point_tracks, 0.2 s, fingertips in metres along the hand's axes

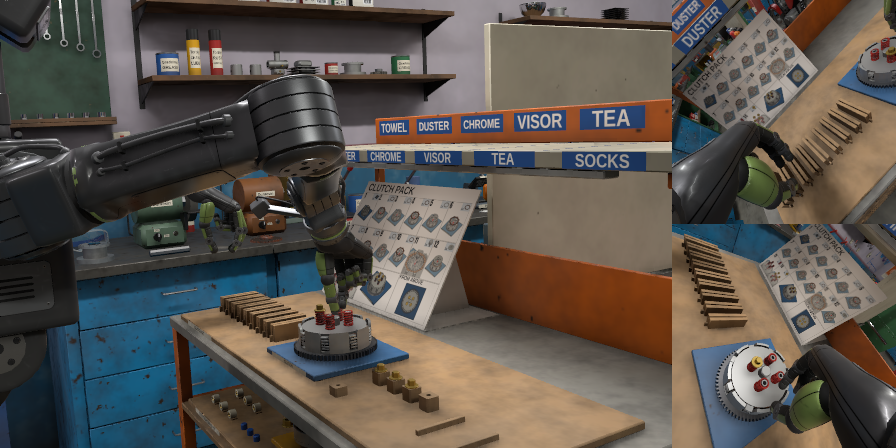R 4 129 1128, 5 99 13, 38 -14 91, 8, tips 14 30 124, 15 63 125, 7 43 74, -10 40 66, -22 39 59. L -231 46 1416, 4 99 12, -97 6 -25, 21, tips 15 -29 125, 24 -65 126, 6 -64 125, -10 -41 66, -21 -39 59. Base. Camera 398, -5 -99 -14
0: (333.8, 229.5, 1.112)
1: (334.3, 304.3, 1.115)
2: (340.9, 300.1, 1.140)
3 thumb: (0.014, 0.030, 0.124)
4 index: (0.015, 0.063, 0.125)
5 middle: (0.007, 0.043, 0.074)
6 ring: (-0.010, 0.040, 0.066)
7 little: (-0.022, 0.039, 0.059)
10: (219.0, 186.8, 1.403)
11: (212.2, 246.0, 1.411)
12: (232.3, 244.6, 1.422)
13 thumb: (0.015, -0.029, 0.125)
14 index: (0.024, -0.065, 0.126)
15 middle: (0.006, -0.064, 0.125)
16 ring: (-0.010, -0.041, 0.066)
17 little: (-0.021, -0.039, 0.059)
base: (0.000, 0.000, 0.000)

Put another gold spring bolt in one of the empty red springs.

0: (352.0, 239.2, 1.070)
1: (353.4, 316.9, 1.072)
2: (358.0, 312.1, 1.099)
3 thumb: (0.015, 0.030, 0.124)
5 middle: (0.006, 0.044, 0.074)
10: (219.2, 186.9, 1.402)
11: (212.3, 246.0, 1.411)
12: (232.4, 244.6, 1.421)
14 index: (0.024, -0.064, 0.126)
